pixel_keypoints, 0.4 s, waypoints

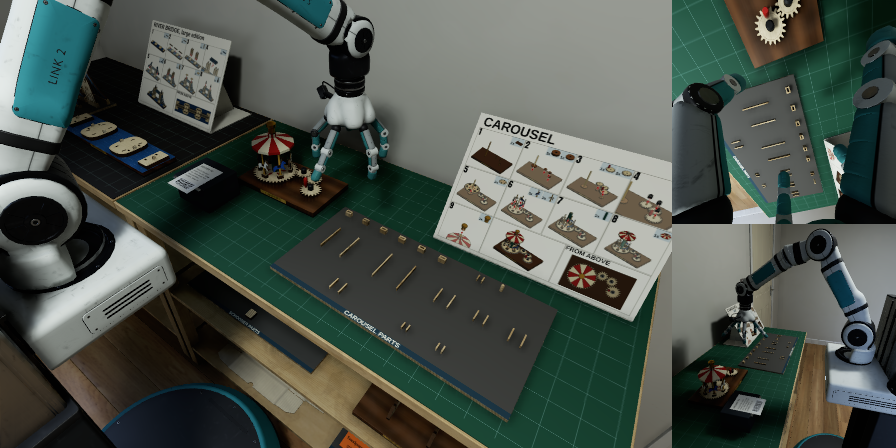R 30 -146 876, 2 76 65, 94 20 -26, 139, tips 0 -78 146, 112 -37 129, 45 62 147, -45 62 147, -111 -36 131. Base. Camera 644, 1 -76 -65

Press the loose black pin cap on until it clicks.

R521323440486397445556413444t500500500i499500500m500500500r500500500l498499499 B500500500
